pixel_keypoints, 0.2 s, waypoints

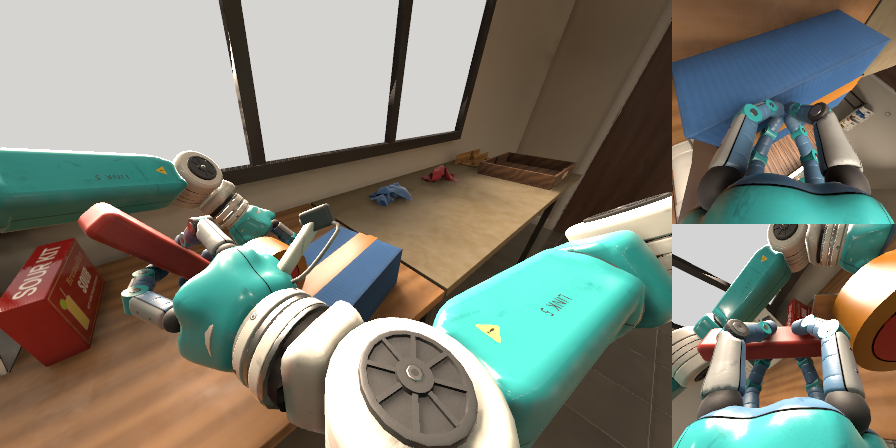R -142 38 215, -80 -24 55, -10 96 28, 26, tips 0 -20 122, 20 0 121, 0 20 123, -20 0 122. L -88 65 445, 64 62 45, -2 -57 82, 6, tips 0 10 123, 9 0 123, 0 -10 123, -9 0 123. Base. Head -16 30. Camera 400, 0 -87 -50

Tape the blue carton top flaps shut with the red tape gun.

R433643515355531523358574505t501527483i461500467m504460468r537500470 L405493503456544497454554508t500500500i511500504m500500500r500500500 B500500500
